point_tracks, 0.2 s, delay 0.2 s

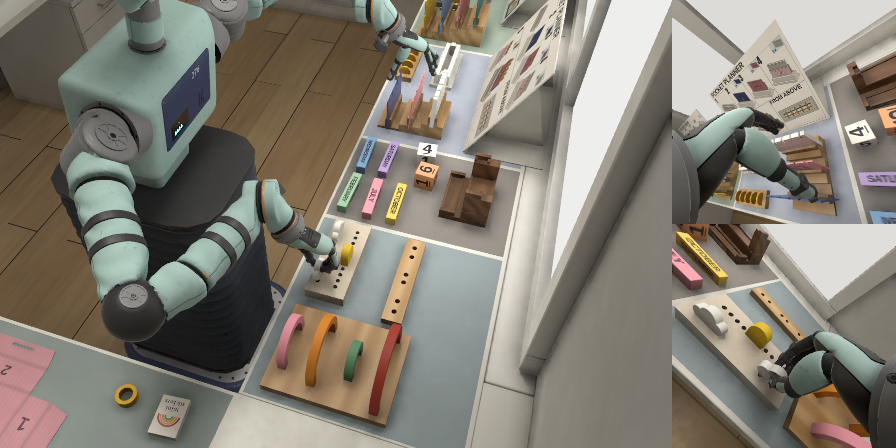R -34 78 1200, -2 60 80, 97 21 -13, 7, tips 14 31 103, 19 51 104, 4 50 102. L 171 -339 1385, 1 66 75, -98 17 -14, 81, tips 13 10 103, 18 -89 104, 3 -90 105. Base. Camera 1016, -1 -66 -75
0: (317.1, 226.2, 1.105)
1: (310.7, 261.5, 1.202)
2: (324.1, 264.5, 1.199)
3: (0.014, 0.031, 0.103)
4: (0.019, 0.051, 0.104)
5: (0.004, 0.050, 0.102)
10: (416.0, 24.6, 1.295)
11: (389.5, 75.6, 1.378)
12: (432.3, 69.7, 1.392)
13: (0.013, 0.010, 0.103)
14: (0.018, -0.089, 0.104)
15: (0.003, -0.090, 0.105)
base: (0.000, 0.000, 0.000)

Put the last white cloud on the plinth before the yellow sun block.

0: (317.3, 227.1, 1.108)
1: (312.5, 263.1, 1.205)
2: (322.4, 265.2, 1.202)
3: (0.015, 0.043, 0.099)
4: (0.018, 0.044, 0.102)
5: (0.004, 0.044, 0.099)
10: (416.1, 24.6, 1.295)
11: (389.6, 75.6, 1.378)
12: (432.3, 69.8, 1.392)
